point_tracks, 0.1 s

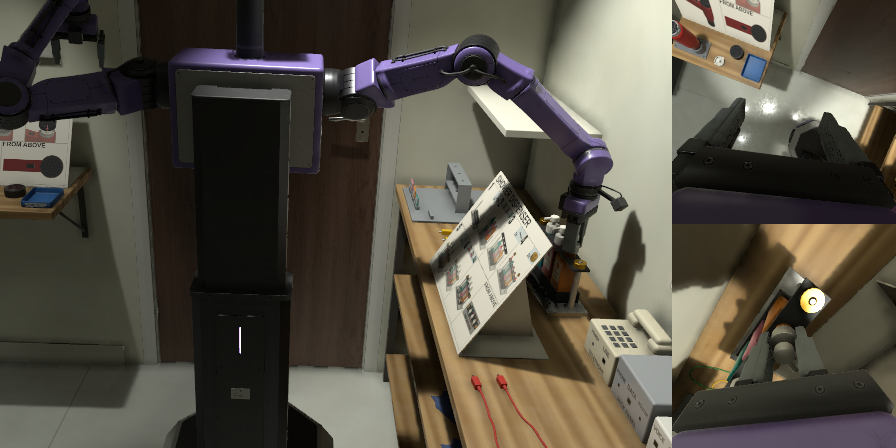R 551 46 1603, -6 91 41, -63 28 -72, 31. L -650 -418 1749, -20 64 74, 97 2 24, 94. Base. Camera 828, 5 -91 -41
0: (582.2, 195.2, 1.554)
1: (575.8, 239.7, 1.621)
2: (567.4, 246.3, 1.585)
10: (75.0, 17.5, 1.660)
11: (102.4, 60.0, 1.763)
12: (54.8, 56.5, 1.735)
base: (0.000, 0.000, 0.000)

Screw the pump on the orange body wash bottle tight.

0: (582.4, 194.0, 1.553)
1: (572.8, 240.3, 1.610)
2: (571.1, 243.5, 1.593)
10: (74.9, 17.5, 1.660)
11: (102.4, 60.0, 1.763)
12: (54.7, 56.5, 1.735)
